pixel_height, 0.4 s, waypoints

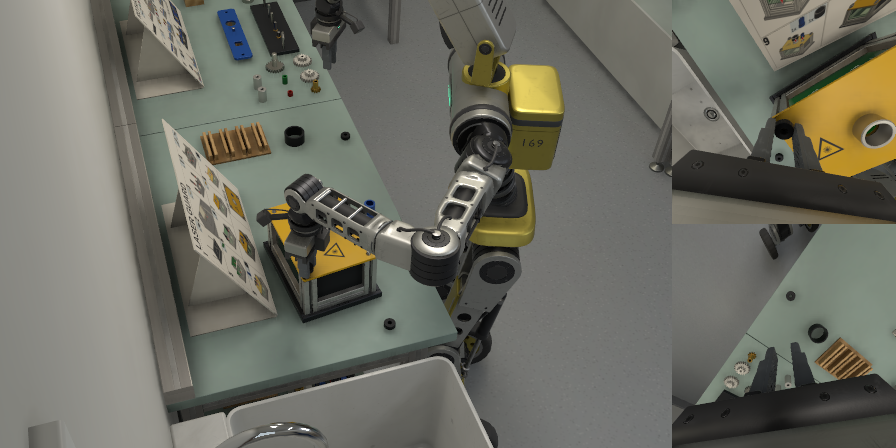R -21 1263 1810, 0 100 0, -38 0 -93, 20. L -63 1322 1167, 0 100 1, 37 -1 93, 24. Base. Camera 1475, 0 72 70, 100 0 0

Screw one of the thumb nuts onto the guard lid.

R329060213 L307266150500511500477
